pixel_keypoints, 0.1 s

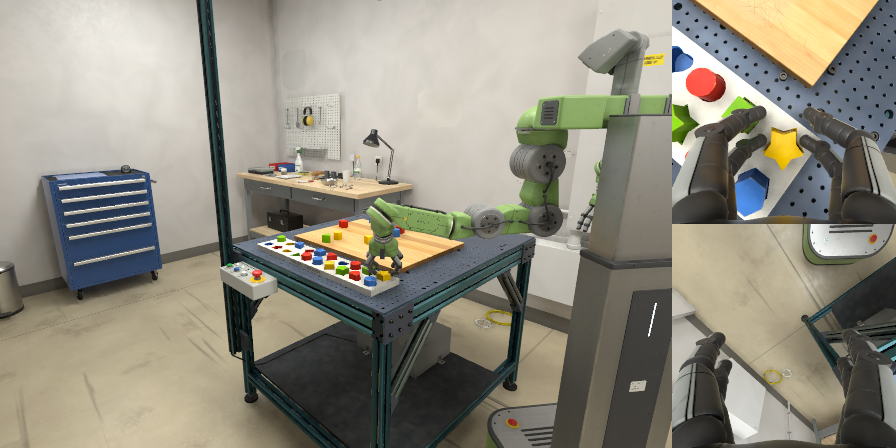R 1106 13 1609, 1 97 25, -99 4 -11, 126, tips 18 -74 147, 18 74 147, -18 74 147, -18 -74 147. L 162 149 1287, 11 72 69, 98 4 -19, 40, tips 18 29 147, 18 -28 147, -18 -29 146, -18 27 146. Base. Camera 523, -1 -97 -25

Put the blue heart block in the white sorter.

R764461500775502500743504500 L546529500557565499536564501t500502500i500497500m500498500r500504500 B500500500
